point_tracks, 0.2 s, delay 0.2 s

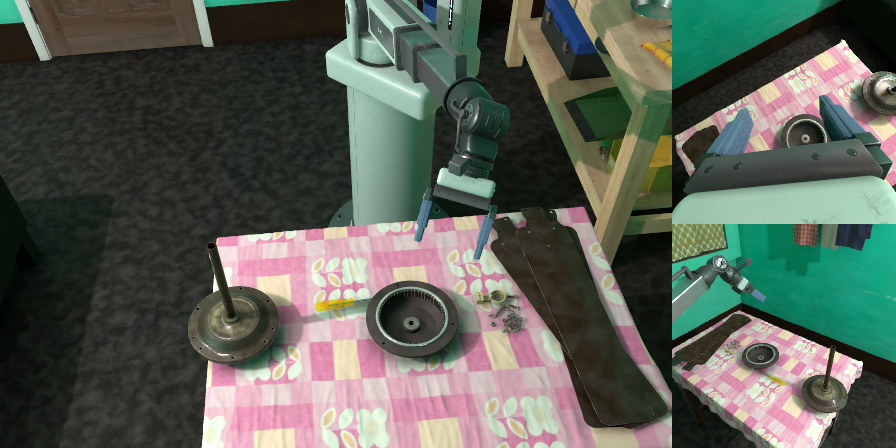R 195 33 1192, -26 96 11, -94 -28 21, 94. Camera 1252, -5 -68 -74
0: (467.4, 175.3, 1.179)
1: (479.9, 251.8, 1.180)
2: (416.0, 232.8, 1.204)

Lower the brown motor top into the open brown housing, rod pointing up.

0: (431.0, 176.6, 1.229)
1: (439.7, 248.8, 1.193)
2: (378.7, 229.4, 1.228)
